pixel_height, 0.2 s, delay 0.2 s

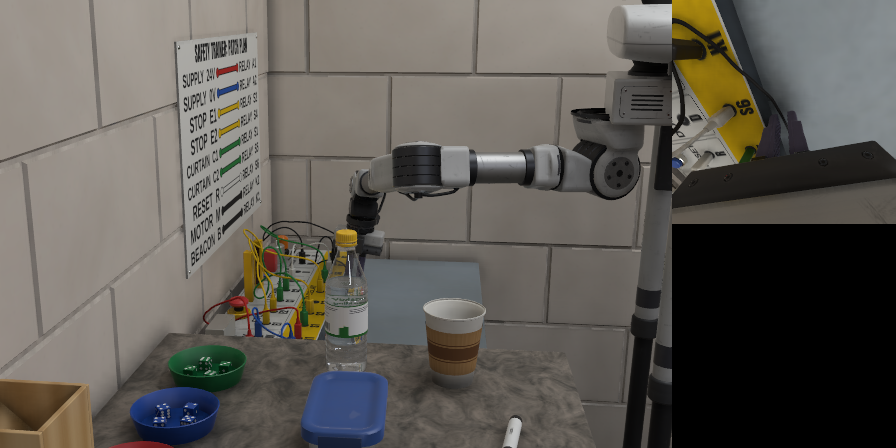R 38 604 1840, -13 99 1, 98 13 -17, 12. Base. Camera 641, 0 25 97, 100 0 0

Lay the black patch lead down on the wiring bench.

R352285022500500501500 B500500500
